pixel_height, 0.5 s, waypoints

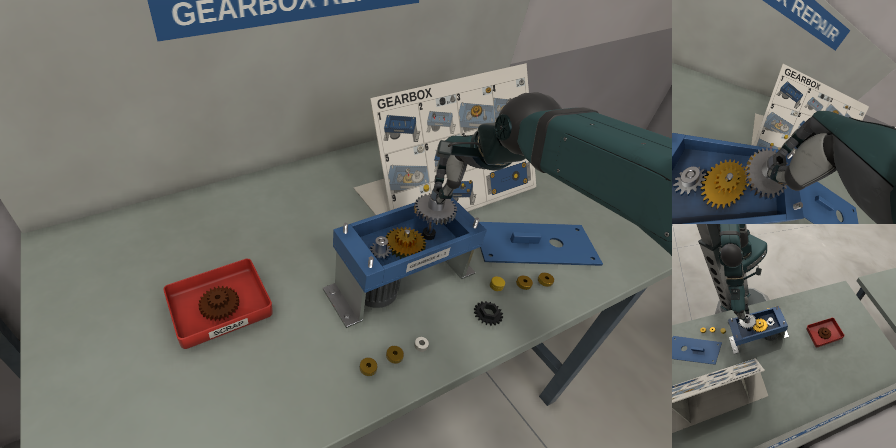R 192 480 593, -19 98 1, 2 0 100, 7, tips 16 31 124, 16 62 125, 7 45 63. Base. Camera 699, 2 69 73, 100 -3 0

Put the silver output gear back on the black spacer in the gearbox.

R438196206500492495493t502518494i503482493m500500500 B500500500
